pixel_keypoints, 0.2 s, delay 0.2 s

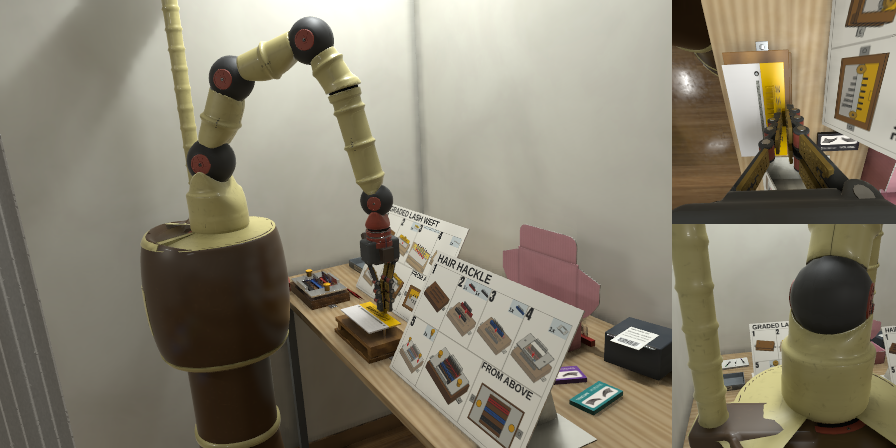R 124 209 1415, 8 97 25, 91 -17 37, 5. Base. Camera 662, -9 -96 -25

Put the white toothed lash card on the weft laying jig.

R546553503544619503549617501 B500500500
